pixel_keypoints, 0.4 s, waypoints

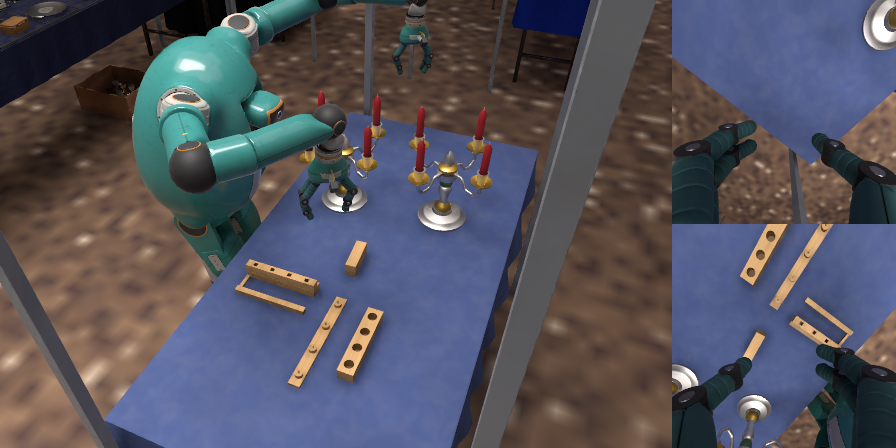R -20 -36 1332, -3 75 66, -97 14 -20, 70, tips 0 -44 145, 12 43 147, -12 43 147. L 244 -500 1831, 2 75 66, -97 18 -18, 60, tips 0 39 145, 12 -38 147, -12 -38 147. Base. Camera 1883, -2 -75 -66

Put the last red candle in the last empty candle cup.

done
